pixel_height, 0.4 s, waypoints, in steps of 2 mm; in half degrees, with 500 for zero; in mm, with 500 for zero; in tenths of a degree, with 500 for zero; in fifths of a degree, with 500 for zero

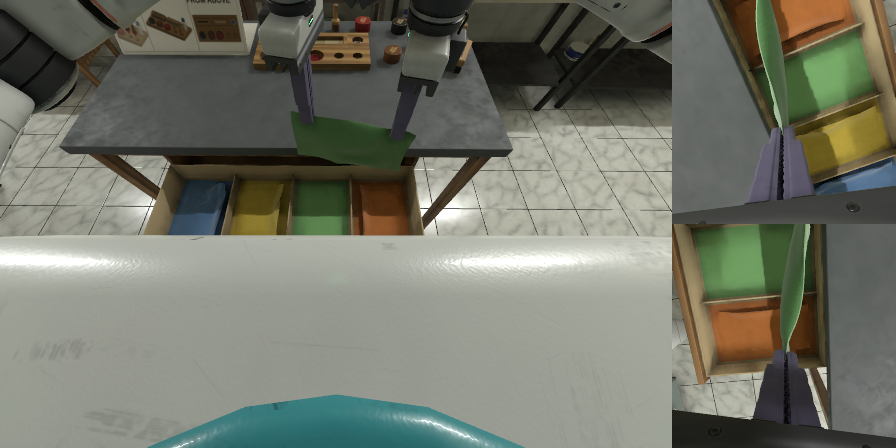R 117 314 333, 0 100 1, 24 -1 97, 2. L -57 314 375, 0 100 0, -24 0 -97, 2. Base. Head 0 66. Camera 1255, 0 91 41, 100 0 0

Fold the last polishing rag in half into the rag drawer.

R395145471499525500502 L309114471500526500499 B500500500
